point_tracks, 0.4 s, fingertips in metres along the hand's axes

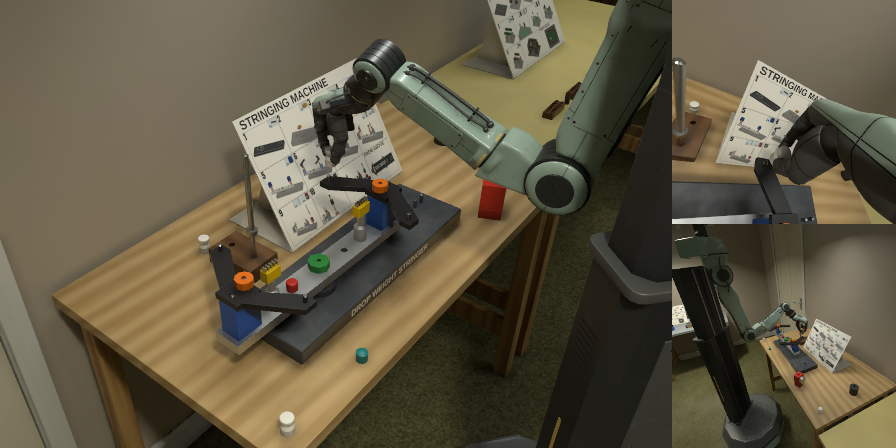R -9 -142 1318, -2 79 62, -48 -55 68, 3, tips 19 41 148, 21 73 150, 9 54 76, -14 51 68. Base. Camera 895, 1 -81 -59
0: (331.5, 96.5, 1.244)
1: (333.1, 154.2, 1.310)
2: (327.5, 148.6, 1.326)
3 thumb: (0.019, 0.041, 0.148)
4 index: (0.021, 0.073, 0.150)
5 middle: (0.009, 0.054, 0.076)
6 ring: (-0.014, 0.051, 0.068)
base: (0.000, 0.000, 0.000)

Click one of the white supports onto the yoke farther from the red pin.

0: (329.8, 99.8, 1.242)
1: (330.9, 157.2, 1.309)
2: (326.1, 152.3, 1.323)
3 thumb: (0.022, 0.064, 0.140)
4 index: (0.025, 0.049, 0.141)
base: (0.000, 0.000, 0.001)
